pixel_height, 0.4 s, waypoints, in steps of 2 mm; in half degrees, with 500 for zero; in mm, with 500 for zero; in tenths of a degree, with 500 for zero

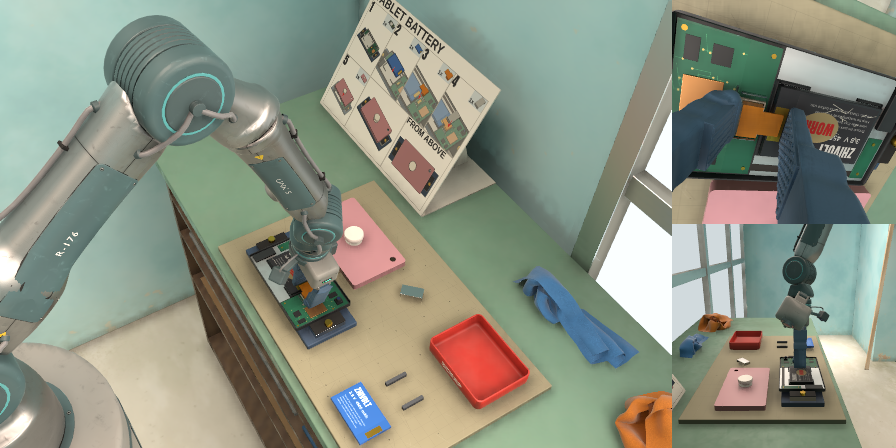R -66 1028 769, -14 96 23, -49 -26 83, 32. Base. Camera 1885, 0 75 66, 100 1 0

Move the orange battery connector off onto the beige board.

R302281427501500500497 B500500500
